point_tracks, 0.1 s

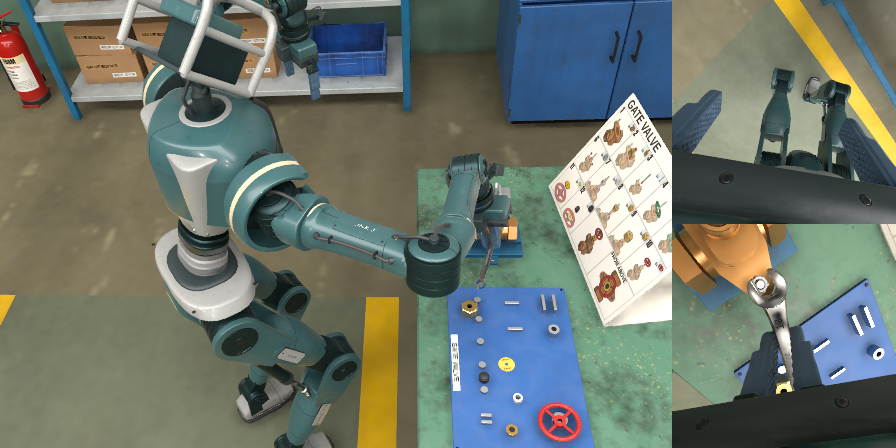R 328 36 1433, 36 66 66, 85 5 -52, 14. L -79 -332 1582, 9 68 72, 53 58 -62, 110. Base. Camera 1196, -9 -68 -72
0: (477.5, 201.1, 1.355)
1: (482.4, 239.5, 1.442)
2: (497.8, 240.4, 1.425)
10: (294.2, 35.5, 1.495)
11: (315.5, 93.8, 1.542)
12: (287.8, 68.6, 1.622)
base: (0.000, 0.000, 0.000)

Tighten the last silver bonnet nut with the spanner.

0: (475.9, 197.9, 1.356)
1: (483.2, 238.6, 1.437)
2: (492.4, 239.1, 1.427)
10: (294.1, 35.4, 1.495)
11: (315.4, 93.7, 1.542)
12: (287.7, 68.6, 1.622)
